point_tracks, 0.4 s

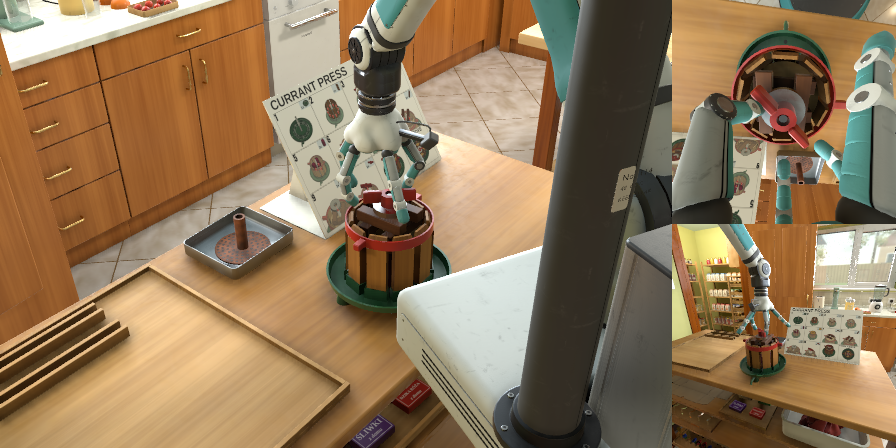R 69 -61 1228, 3 83 56, -100 3 1, 81, tips 0 -47 147, 111 -36 131, 29 40 147, -29 39 147, -113 -37 129. Base. Camera 847, -3 -83 -56
0: (376.0, 123.2, 1.161)
1: (405.4, 186.1, 1.228)
2: (346.3, 187.9, 1.229)
3: (0.000, -0.047, 0.147)
4: (0.111, -0.036, 0.131)
5: (0.029, 0.040, 0.147)
6: (-0.029, 0.039, 0.147)
7: (-0.113, -0.037, 0.129)
base: (0.000, 0.000, 0.000)

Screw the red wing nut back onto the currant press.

0: (376.7, 132.1, 1.134)
1: (407.3, 196.0, 1.201)
2: (345.9, 197.9, 1.202)
3: (0.000, -0.049, 0.147)
4: (0.114, -0.037, 0.128)
5: (0.029, 0.040, 0.146)
7: (-0.114, -0.037, 0.128)
